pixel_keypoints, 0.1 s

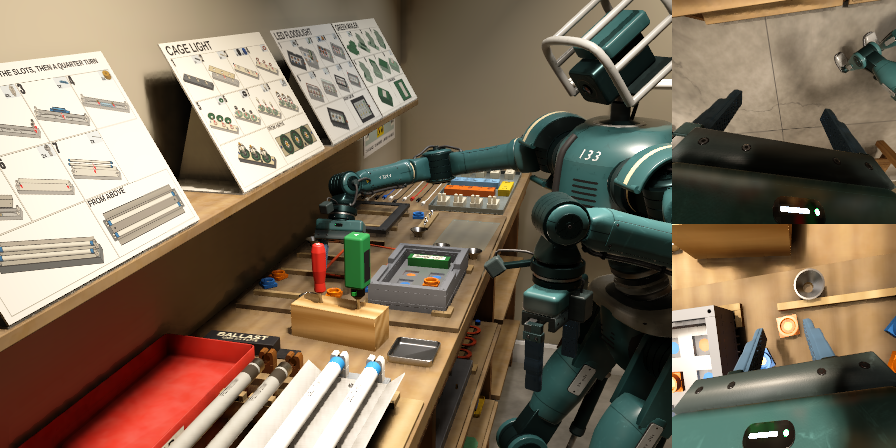R 1 111 1741, -10 97 -21, -97 -5 23, 52. L 298 193 1044, 3 96 29, 62 -24 74, 110. Base. Camera 675, -2 -96 -29

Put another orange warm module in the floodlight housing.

R502502502512579501481576501 L718586500 B500500500
